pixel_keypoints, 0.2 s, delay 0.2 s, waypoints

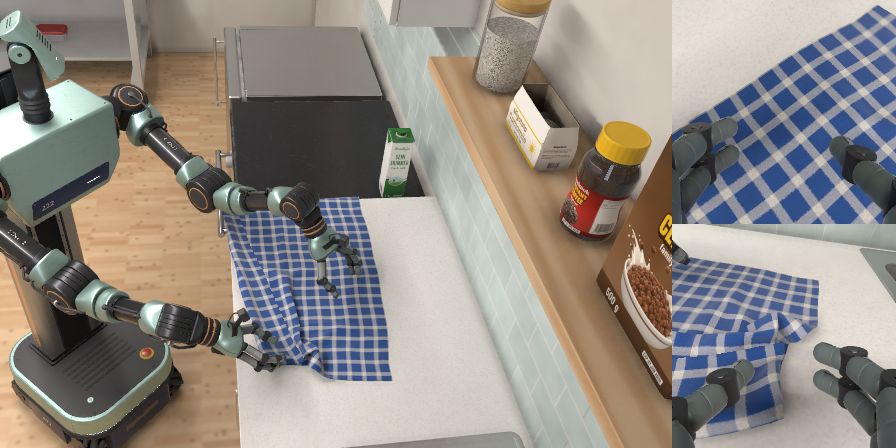R -136 279 1478, 81 32 48, 25 56 -79, 44, tips 0 -32 145, 12 30 146, -12 30 146. L 21 139 1636, 45 81 38, -57 58 -58, 69, tips 0 44 146, 12 -43 147, -12 -42 147. Camera 2194, 9 -73 -68

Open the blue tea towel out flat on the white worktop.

R390666502436669504441702500t500500500i500500500m500499500 L485524502496601501518565503t500500500i500500500m500500500
